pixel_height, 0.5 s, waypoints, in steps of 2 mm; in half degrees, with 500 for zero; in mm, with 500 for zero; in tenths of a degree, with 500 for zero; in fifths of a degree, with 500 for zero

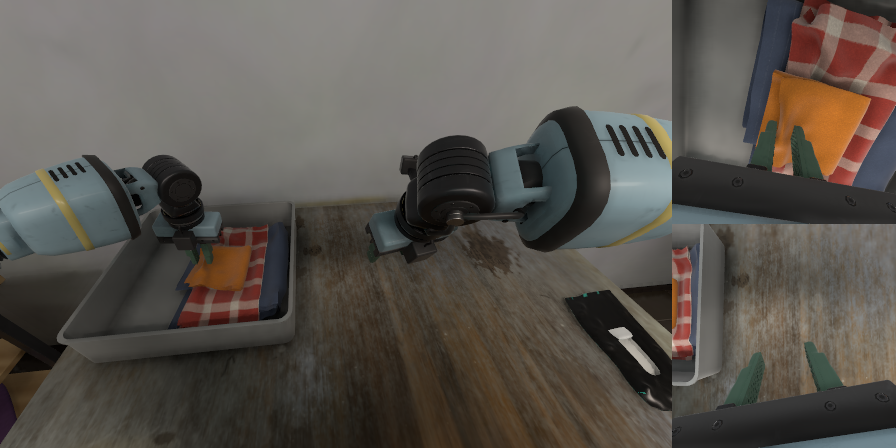R 92 326 313, -13 90 41, 95 0 30, 50. L -302 434 396, -11 99 6, 99 10 11, 19. Base. Head 0 40. Camera 1267, 0 64 76, 100 0 0

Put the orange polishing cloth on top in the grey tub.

R387250470499501500500 L197257417500500499523 B500500500 E501500
